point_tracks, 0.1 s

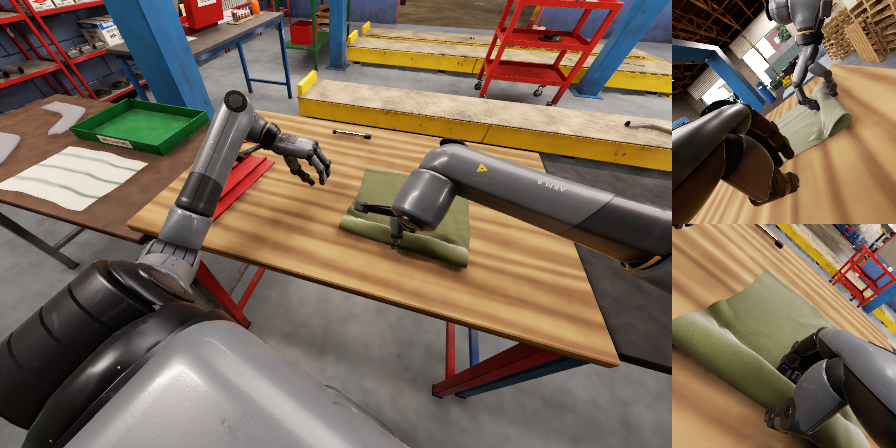R 142 26 571, -2 68 73, 34 -68 65, 38, tips 17 19 123, 26 74 125, 6 74 124, -15 74 121. L -51 -116 638, 42 65 63, -88 14 45, 16, tips 17 -31 123, 25 -63 125, 6 -63 125, -13 -40 67. Base. Camera 472, 0 -65 -76
0: (408.0, 194.4, 0.484)
1: (393.5, 243.2, 0.553)
2: (398.1, 225.5, 0.590)
3: (0.017, 0.019, 0.123)
4: (0.026, 0.074, 0.125)
5: (0.006, 0.074, 0.124)
6: (-0.015, 0.074, 0.121)
10: (290.6, 138.1, 0.563)
11: (309.4, 179.9, 0.646)
12: (321.2, 176.8, 0.630)
13: (0.017, -0.031, 0.123)
14: (0.025, -0.063, 0.125)
15: (0.006, -0.063, 0.125)
16: (-0.013, -0.040, 0.067)
base: (0.000, 0.000, 0.000)

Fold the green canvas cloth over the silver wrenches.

0: (406.5, 199.2, 0.479)
1: (392.9, 245.0, 0.556)
2: (397.9, 226.0, 0.590)
5: (0.006, 0.073, 0.124)
10: (290.7, 138.3, 0.562)
11: (309.4, 180.0, 0.646)
12: (321.4, 176.9, 0.630)
13: (0.017, -0.030, 0.124)
14: (0.025, -0.063, 0.124)
16: (-0.013, -0.041, 0.066)
